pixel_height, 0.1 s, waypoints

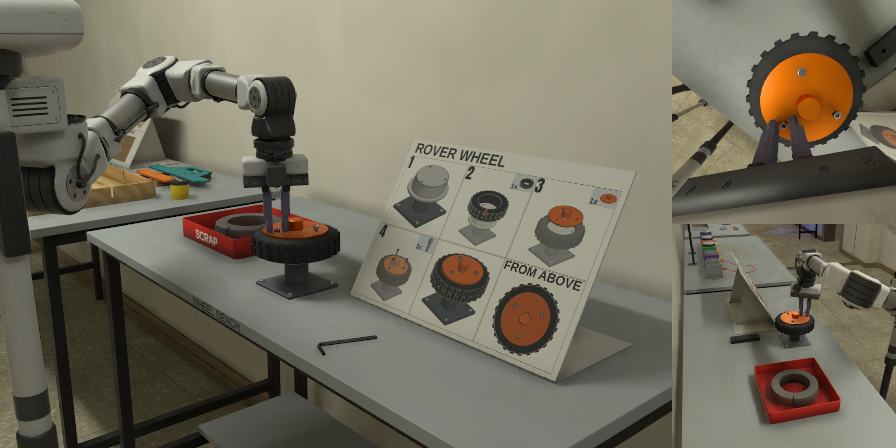R -105 315 1203, 1 100 0, 99 -1 15, 16. Base. Camera 438, 0 25 97, 100 0 0

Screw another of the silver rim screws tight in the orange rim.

R276224122500500500484 B500500500
